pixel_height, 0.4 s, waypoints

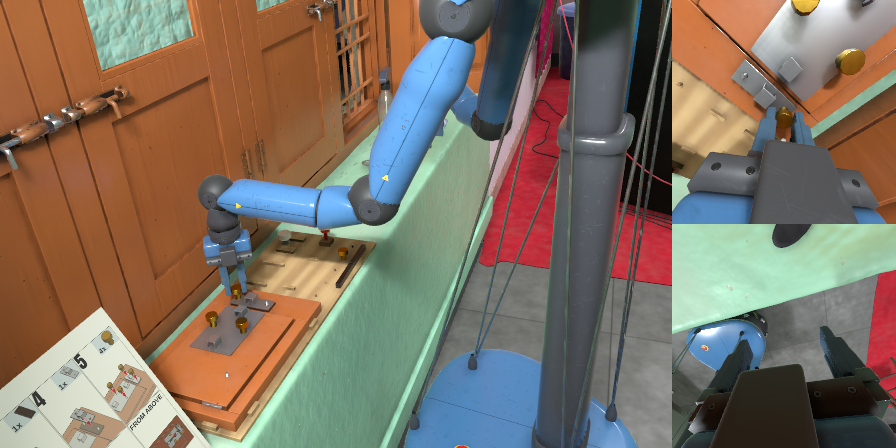R 234 658 1740, 0 100 0, 47 0 88, 94. L -283 716 1096, 0 100 0, -98 0 -19, 24. Base. Camera 791, -4 47 88, 100 9 0

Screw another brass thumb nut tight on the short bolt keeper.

R432137133 L234285074500606500476 B500500500
